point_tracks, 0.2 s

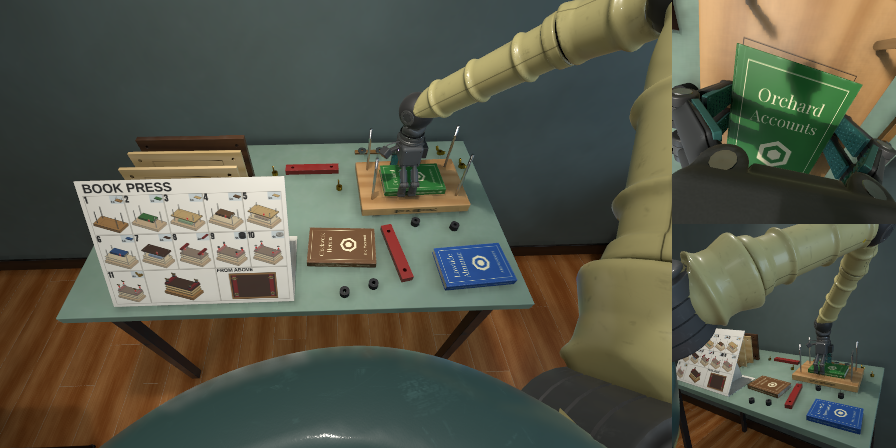R 196 -130 965, 0 62 78, -6 -78 62, 112. Head -14 52. Camera 721, 0 -62 -78
0: (407.9, 146.9, 0.871)
1: (405.1, 195.5, 0.924)
2: (396.8, 164.6, 1.006)
head: (-0.251, 0.902)

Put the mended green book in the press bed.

0: (407.6, 146.7, 0.872)
1: (404.7, 194.6, 0.927)
2: (396.7, 165.0, 1.005)
